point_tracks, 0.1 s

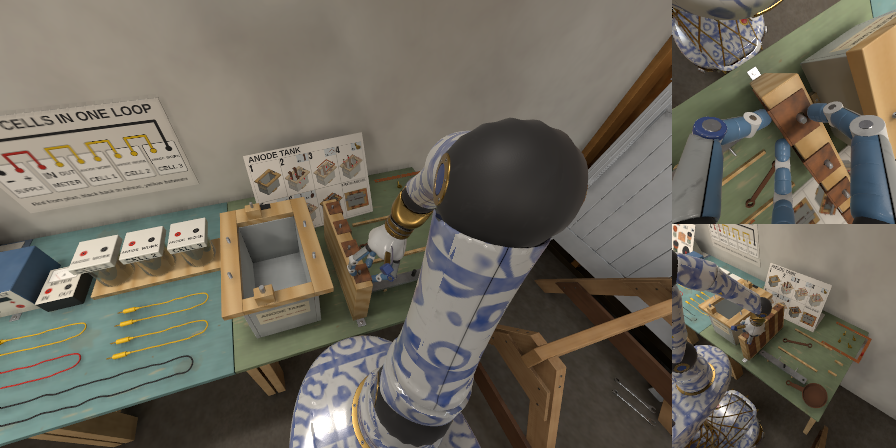R 78 117 685, -35 70 63, -69 -64 33, 41, tips 0 -24 145, 32 18 146, -23 11 146. Base. Camera 773, 0 -67 -74
0: (388.9, 238.0, 0.610)
1: (375.2, 278.4, 0.675)
2: (357.4, 261.3, 0.695)
3: (0.000, -0.024, 0.145)
4: (0.032, 0.018, 0.146)
5: (-0.023, 0.011, 0.146)
base: (0.000, 0.000, 0.000)

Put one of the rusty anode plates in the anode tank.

0: (389.1, 237.2, 0.607)
1: (373.2, 275.7, 0.674)
2: (359.6, 262.9, 0.689)
3: (0.000, -0.018, 0.143)
4: (0.021, 0.011, 0.143)
5: (-0.011, 0.006, 0.141)
